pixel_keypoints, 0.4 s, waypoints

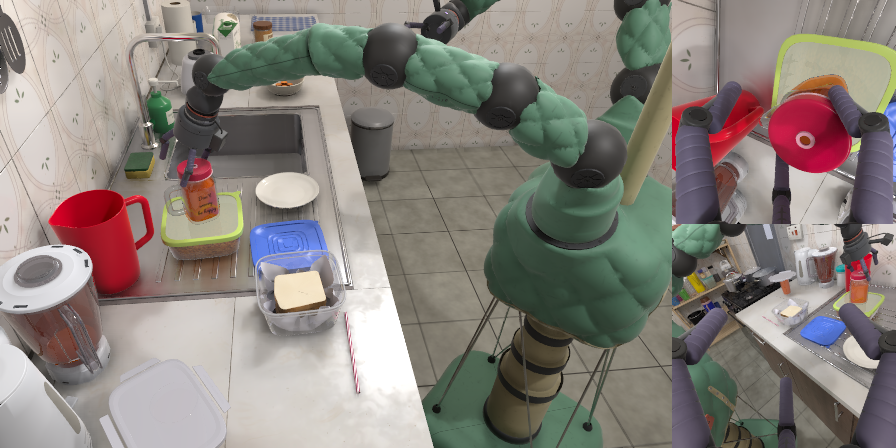R 204 -432 1206, -52 57 -63, -82 -54 19, 102. L -334 -123 1094, -43 64 64, 65 -27 71, 85. Camera 773, 2 -79 -62

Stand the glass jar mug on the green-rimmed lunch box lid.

R602207500606250499561213500 L362353502371408507324425495
